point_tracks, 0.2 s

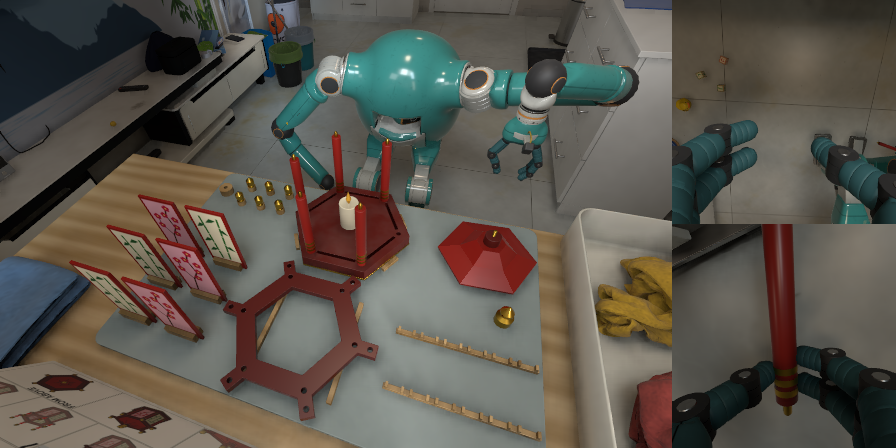R 9 -77 1734, 22 47 85, -56 78 -28, 12, tips 0 -14 144, 12 15 146, -12 15 146. L 437 -135 862, 7 67 74, -94 -20 27, 40, tips 0 29 145, 12 -28 147, -12 -28 147. Base. Camera 1340, -7 -67 -74
0: (331.3, 194.9, 1.632)
1: (338.6, 205.4, 1.739)
2: (335.1, 210.2, 1.730)
3: (0.000, -0.014, 0.144)
4: (0.012, 0.015, 0.146)
5: (-0.012, 0.015, 0.146)
10: (525.2, 127.6, 0.773)
11: (496.1, 167.5, 0.870)
12: (522.0, 171.3, 0.854)
13: (0.000, 0.029, 0.145)
14: (0.012, -0.028, 0.147)
15: (-0.012, -0.028, 0.147)
base: (0.000, 0.000, 0.000)

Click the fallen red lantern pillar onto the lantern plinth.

0: (330.9, 193.7, 1.627)
1: (337.6, 205.2, 1.732)
2: (335.3, 208.3, 1.726)
3: (0.000, 0.010, 0.131)
4: (0.012, -0.005, 0.137)
5: (-0.012, -0.006, 0.137)
10: (525.2, 127.6, 0.773)
11: (496.2, 167.5, 0.870)
12: (522.0, 171.3, 0.854)
